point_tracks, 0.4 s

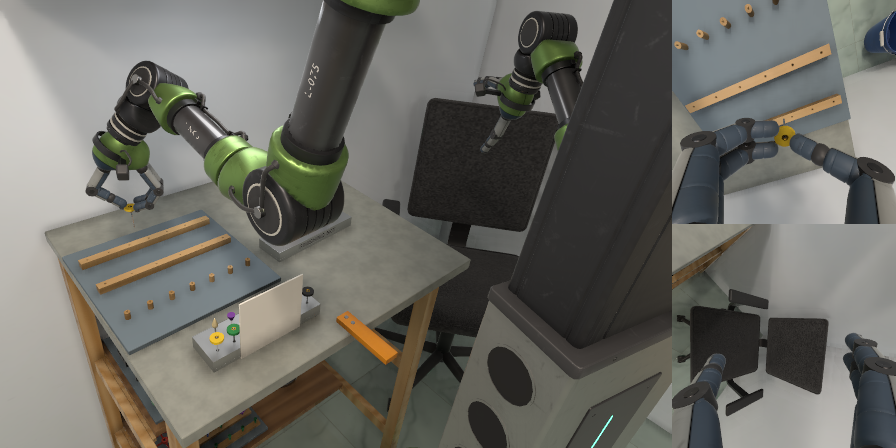R 326 -239 1073, -21 11 97, 0 -99 12, 126, tips 0 -75 146, 12 74 147, -12 74 147. L -379 -29 905, -9 83 56, -96 8 -27, 10, tips 0 14 127, 12 -13 131, -12 -12 130. Base. Camera 629, 9 -83 -55
0: (514.8, 93.7, 0.956)
1: (485.1, 146.5, 1.064)
2: (482.5, 82.0, 1.081)
3: (0.000, -0.075, 0.146)
4: (0.012, 0.074, 0.147)
5: (-0.012, 0.074, 0.147)
10: (120.0, 148.2, 0.838)
11: (121.3, 207.8, 0.900)
12: (138.6, 206.7, 0.909)
13: (0.000, 0.014, 0.127)
14: (0.012, -0.013, 0.131)
15: (-0.012, -0.012, 0.130)
base: (0.000, 0.000, 0.000)

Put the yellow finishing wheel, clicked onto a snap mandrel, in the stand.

10: (189.5, 141.3, 0.888)
11: (189.0, 197.7, 0.954)
12: (199.6, 197.7, 0.957)
13: (0.000, 0.001, 0.119)
14: (0.012, -0.001, 0.124)
15: (-0.012, -0.001, 0.124)
